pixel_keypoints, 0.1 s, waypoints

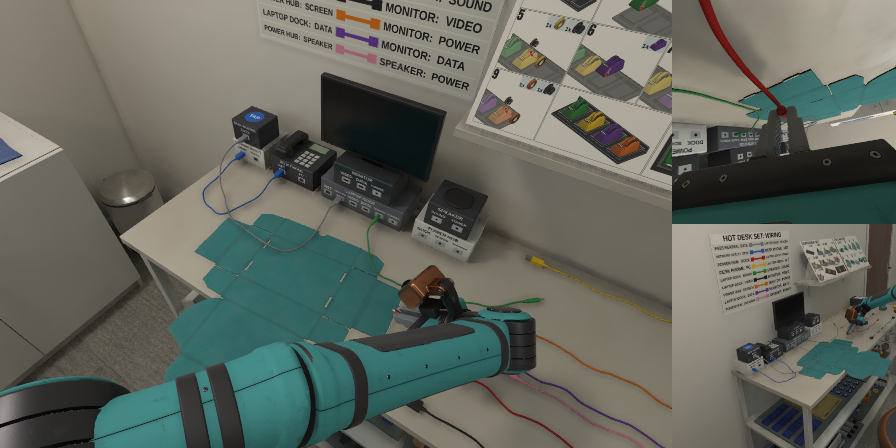R 134 183 758, -53 4 85, -73 48 -48, 10. Camera 1555, 3 -68 -73

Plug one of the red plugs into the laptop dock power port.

R594615523565593529558598541
